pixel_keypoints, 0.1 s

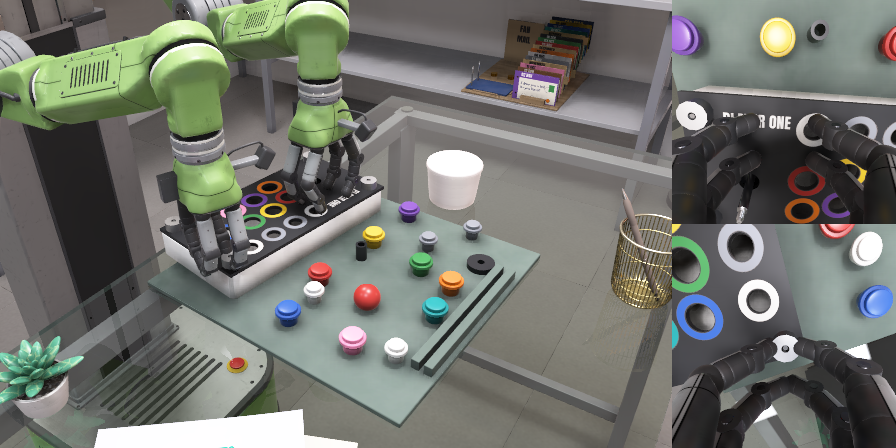R -152 44 817, 3 83 55, 53 46 -71, 11, tips 18 -12 148, 18 15 148, -18 7 146, -18 -1 144. L -17 -46 951, 3 84 54, -66 42 -62, 40, tips 19 28 147, 18 -28 146, -18 -28 146, -18 28 146. Base. Camera 551, -2 -84 -55

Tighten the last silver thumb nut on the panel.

R367424506379540502381554508t500519491i500473486m500478488r500518489 L484347506475469507500447504t500500500i500500500m500501500r500500501 B500500500
